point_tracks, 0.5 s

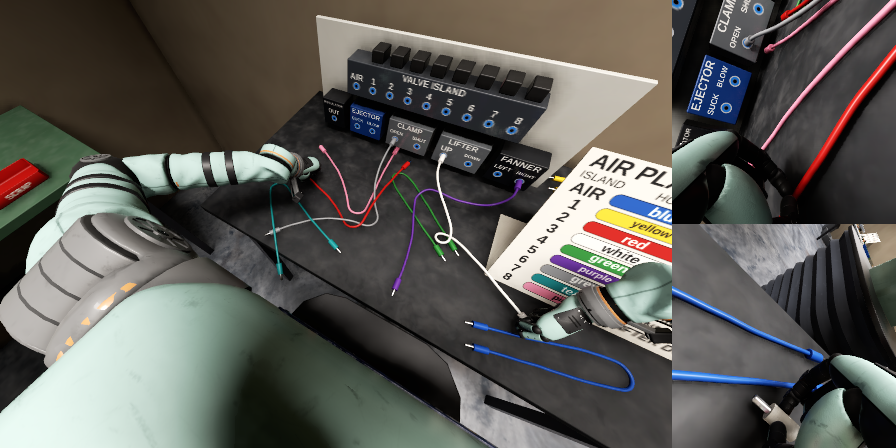R 391 200 469, -1 24 97, -85 50 -13, 2, tips 15 29 90, 16 48 92, 5 38 53. L -81 -144 689, -15 22 96, -73 63 -26, 0, tips 14 -31 91, 16 -43 92, 6 -38 53. Base. Head 30 56. Camera 536, -5 -49 -87
0: (583.6, 331.6, 0.353)
1: (525.4, 315.7, 0.470)
2: (517.7, 321.5, 0.468)
3: (0.015, 0.029, 0.090)
4: (0.016, 0.048, 0.092)
5: (0.005, 0.038, 0.053)
10: (310.2, 156.6, 0.573)
11: (306.1, 178.2, 0.687)
12: (311.1, 174.4, 0.692)
13: (0.014, -0.031, 0.091)
14: (0.016, -0.043, 0.092)
15: (0.006, -0.038, 0.053)
base: (0.000, 0.000, 0.000)
head: (0.522, 0.977)

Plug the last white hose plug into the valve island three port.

0: (583.9, 331.7, 0.353)
1: (525.2, 316.0, 0.470)
2: (518.1, 321.4, 0.468)
3: (0.017, 0.046, 0.079)
4: (0.018, 0.033, 0.083)
10: (309.2, 159.1, 0.579)
11: (305.0, 180.3, 0.692)
12: (309.8, 176.5, 0.697)
13: (0.017, -0.048, 0.081)
14: (0.019, -0.028, 0.080)
